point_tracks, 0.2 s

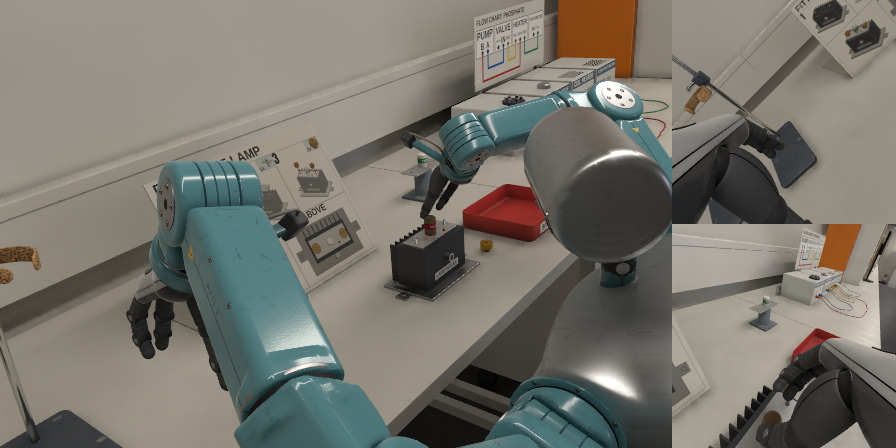R 176 -32 1224, -34 74 59, 50 -38 77, 37, tips 16 21 124, 24 73 125, 7 73 125. L -148 137 675, 10 92 38, 75 18 -64, 96, tips 15 12 123, 21 -106 124, 4 -106 125. Base. Camera 603, -10 -92 -39
0: (459.9, 153.2, 1.153)
1: (424.4, 211.1, 1.202)
2: (436.6, 199.8, 1.246)
3: (0.016, 0.021, 0.124)
4: (0.024, 0.073, 0.125)
5: (0.007, 0.073, 0.125)
10: (164.8, 251.9, 0.629)
11: (225.5, 377.6, 0.638)
12: (155.4, 341.7, 0.712)
13: (0.015, 0.012, 0.123)
14: (0.021, -0.106, 0.124)
15: (0.004, -0.106, 0.125)
base: (0.000, 0.000, 0.000)

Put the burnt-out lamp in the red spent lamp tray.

0: (459.5, 162.7, 1.157)
1: (424.4, 219.8, 1.206)
2: (436.2, 208.7, 1.248)
3: (0.015, 0.023, 0.124)
4: (0.024, 0.071, 0.125)
5: (0.007, 0.072, 0.125)
10: (165.1, 252.0, 0.629)
11: (225.8, 377.7, 0.638)
12: (155.7, 341.7, 0.712)
